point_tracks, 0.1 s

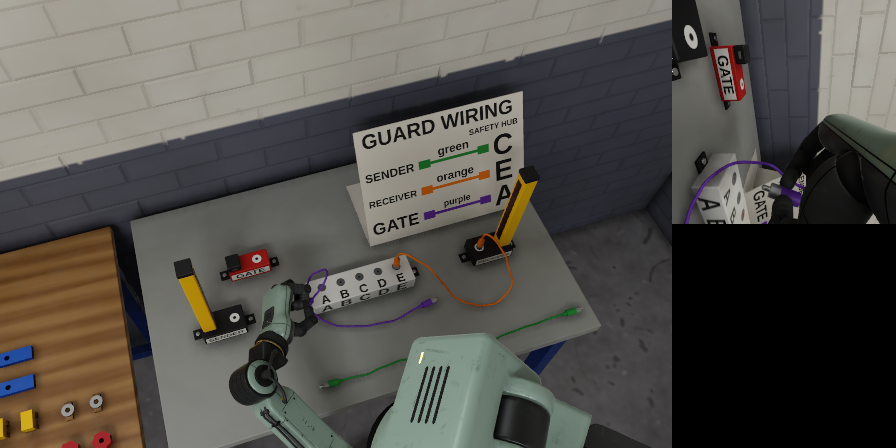R -54 167 1371, 67 -8 74, -38 -89 25, 1, tips 23 40 129, 25 67 131, 8 54 75, -14 51 67. Base. Camera 1376, -1 -53 -85
0: (267.8, 311.1, 1.283)
1: (311.6, 305.6, 1.368)
2: (307.9, 296.3, 1.373)
3: (0.023, 0.040, 0.129)
4: (0.025, 0.067, 0.131)
5: (0.008, 0.054, 0.075)
6: (-0.014, 0.051, 0.067)
base: (0.000, 0.000, 0.000)

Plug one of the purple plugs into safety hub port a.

0: (277.5, 296.7, 1.315)
1: (326.1, 292.6, 1.383)
2: (323.1, 284.2, 1.390)
3: (0.024, 0.051, 0.123)
4: (0.027, 0.058, 0.126)
6: (-0.014, 0.052, 0.067)
